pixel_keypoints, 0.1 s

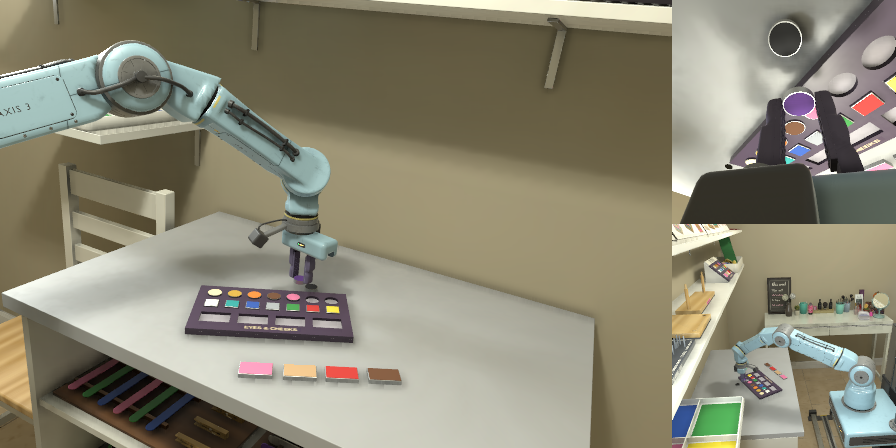R -76 92 997, -10 94 34, 78 29 -56, 24. Camera 478, 10 -94 -34

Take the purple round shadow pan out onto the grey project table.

R456480525447563517454568531
